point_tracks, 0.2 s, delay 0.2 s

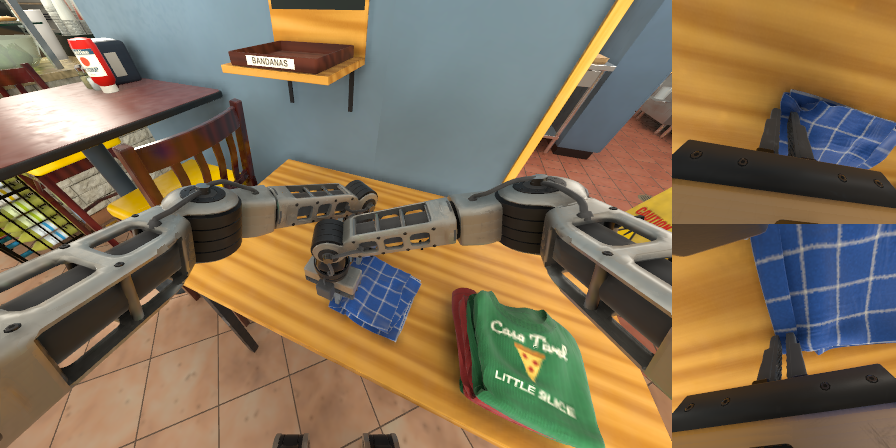R -3 174 538, 4 70 72, 90 29 -33, 8. L 53 94 620, 2 72 70, 90 29 -33, 11. Base. Head 0 45. Camera 521, 0 -71 -71
0: (331.5, 268.0, 0.452)
1: (328.8, 293.3, 0.542)
2: (339.1, 297.9, 0.533)
10: (356.3, 226.5, 0.536)
11: (359.5, 259.0, 0.615)
12: (349.1, 255.1, 0.625)
base: (0.000, 0.000, 0.000)
head: (-0.001, 0.786)

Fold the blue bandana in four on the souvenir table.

0: (333.7, 269.4, 0.452)
1: (327.5, 293.0, 0.545)
2: (344.1, 300.4, 0.531)
10: (358.1, 227.8, 0.536)
11: (363.4, 261.0, 0.613)
12: (348.3, 255.3, 0.627)
